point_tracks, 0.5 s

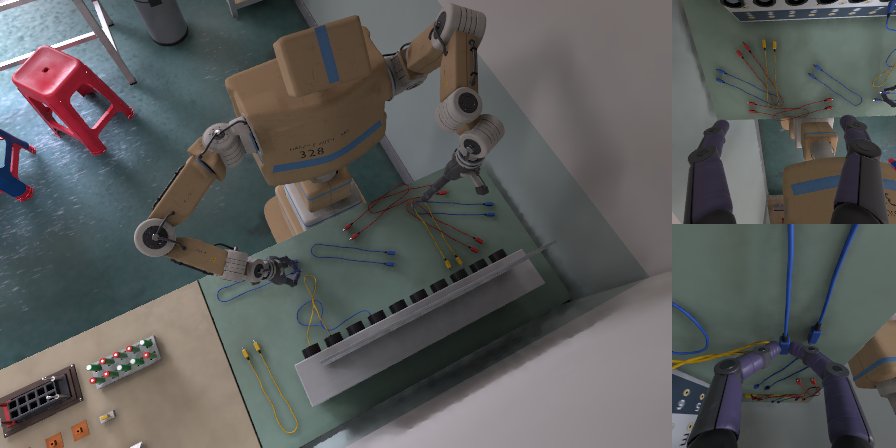R -132 155 1337, 46 13 88, -36 -88 32, 6, tips 0 -11 145, 0 11 146. L 293 -97 1047, -1 34 94, -89 42 -16, 126, tips 0 75 146, 0 -74 147. Base. Camera 2144, 1 -35 -94
0: (273.0, 269.2, 1.232)
1: (296.1, 274.0, 1.333)
2: (293.4, 266.6, 1.342)
3: (0.000, -0.011, 0.145)
4: (0.000, 0.011, 0.146)
10: (463.6, 162.6, 0.934)
11: (424.9, 196.9, 1.035)
12: (473.3, 173.8, 1.059)
13: (0.000, 0.075, 0.146)
14: (0.000, -0.074, 0.147)
base: (0.000, 0.000, 0.000)

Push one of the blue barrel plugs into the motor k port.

0: (271.0, 266.6, 1.196)
1: (294.5, 270.8, 1.298)
2: (292.4, 265.1, 1.305)
3: (0.000, 0.002, 0.139)
4: (0.000, -0.009, 0.136)
